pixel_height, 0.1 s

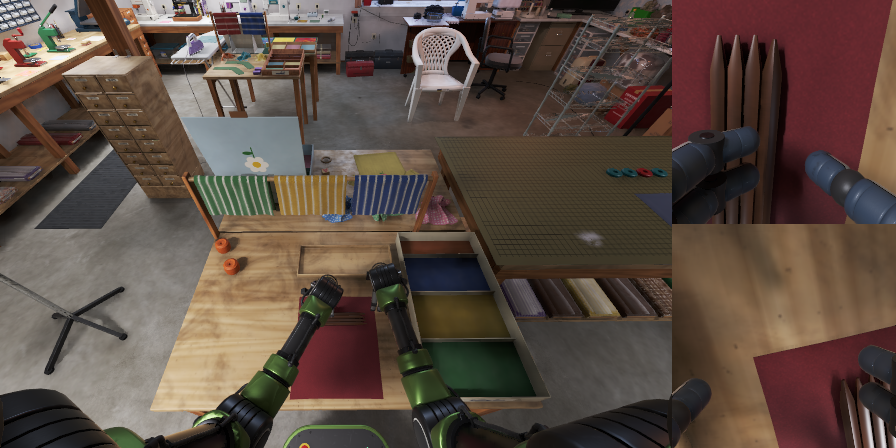R 144 871 445, 0 100 -1, -13 -1 -99, 84, tips 0 -51 146, 12 50 147, -12 51 147. L -27 891 412, 0 100 -1, 0 1 100, 25, tips 0 21 145, 12 -22 146, -12 -21 147. Base. Head 0 48. Camera 941, 0 74 67, 100 0 0

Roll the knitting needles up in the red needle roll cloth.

R367294063499492500480t500511500i500489500m500489500 L322301049499500500491t500499500i500501500m500502500 B500500500 E499500
